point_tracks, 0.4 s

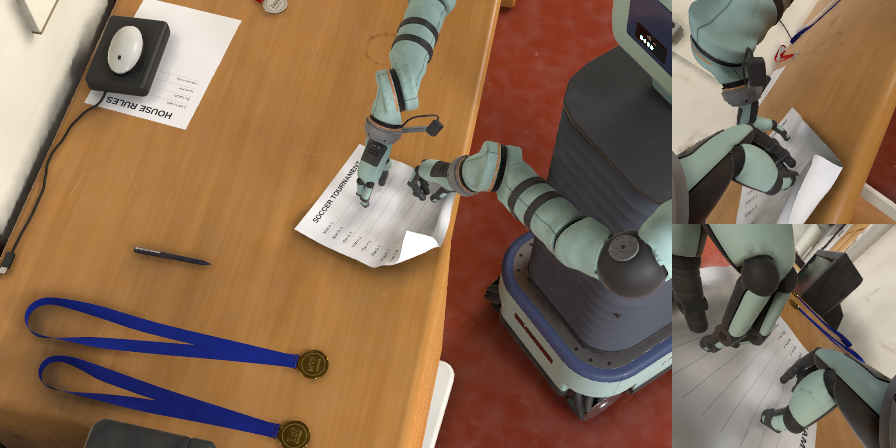R 68 -57 1740, 6 51 86, -55 73 -40, 25, tips 12 14 104, 13 66 105, 5 37 61. L 162 -51 1694, -7 51 86, 85 47 -21, 4, tips 12 -31 104, 18 -48 106, 3 -48 105. Camera 2253, -6 -49 -87
0: (371.8, 152.5, 1.637)
1: (380.1, 181.8, 1.749)
2: (366.6, 200.0, 1.731)
3: (0.012, 0.014, 0.104)
4: (0.013, 0.066, 0.105)
5: (0.005, 0.037, 0.061)
10: (439.9, 153.6, 1.591)
11: (434.9, 196.6, 1.692)
12: (422.8, 190.1, 1.697)
13: (0.012, -0.031, 0.104)
14: (0.018, -0.048, 0.106)
15: (0.003, -0.048, 0.105)

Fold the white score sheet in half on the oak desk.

0: (373.9, 153.0, 1.638)
1: (384.2, 179.6, 1.753)
2: (366.7, 203.2, 1.730)
3: (0.013, 0.004, 0.104)
4: (0.013, 0.072, 0.105)
5: (0.005, 0.037, 0.062)
10: (471.1, 163.4, 1.592)
11: (458.0, 202.6, 1.695)
12: (446.0, 195.4, 1.698)
13: (0.013, -0.031, 0.104)
14: (0.018, -0.048, 0.105)
15: (0.003, -0.048, 0.104)
